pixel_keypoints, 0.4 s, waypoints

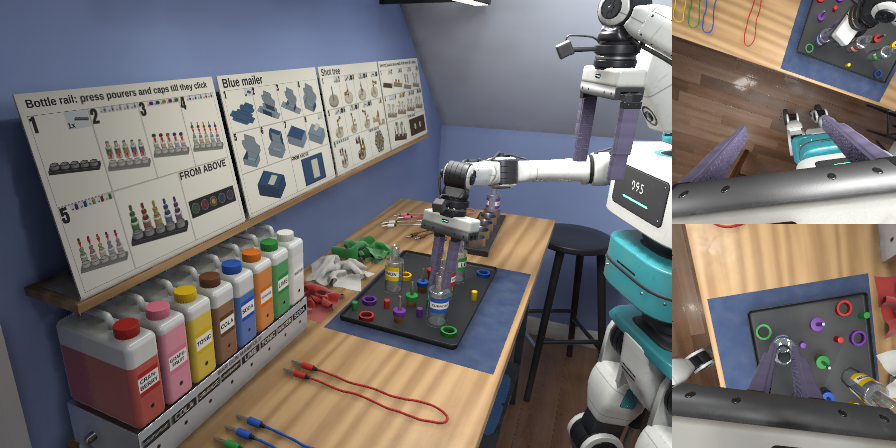R 250 138 1230, -13 97 22, -70 -24 67, 24. L 470 -109 920, 0 94 34, 2 -34 94, 128. Base. Camera 1548, 0 -94 -34

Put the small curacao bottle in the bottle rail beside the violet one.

R616421464613500468600494463 B500500500
